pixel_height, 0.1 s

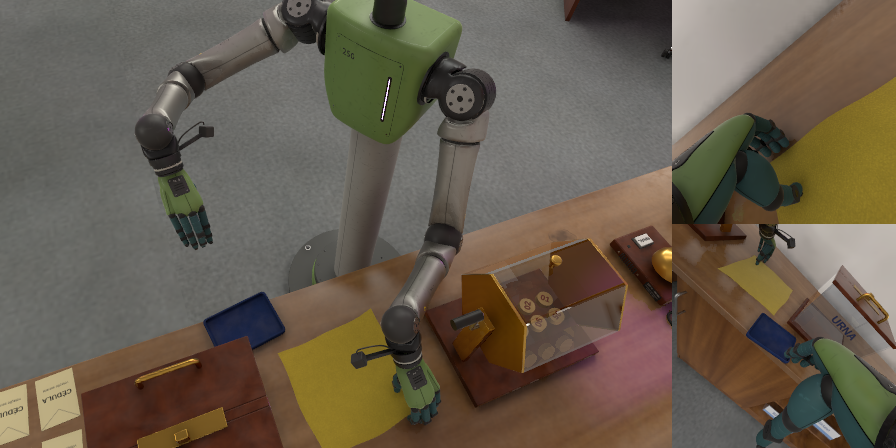R -257 924 630, 0 100 -1, 51 0 -86, 96, tips 15 -12 123, 21 106 124, 4 106 125, -13 107 122, -28 104 102. L 220 1079 278, 2 100 1, -47 0 88, 51, tips 15 -14 124, 21 -79 125, 4 -80 125, -12 -80 122, -27 -82 109. Camera 1094, 5 82 57, 100 -6 0

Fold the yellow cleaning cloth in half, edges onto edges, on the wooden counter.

R196220170 L404402011500500500494t500496500i500503500m500504500r500504500l500504500
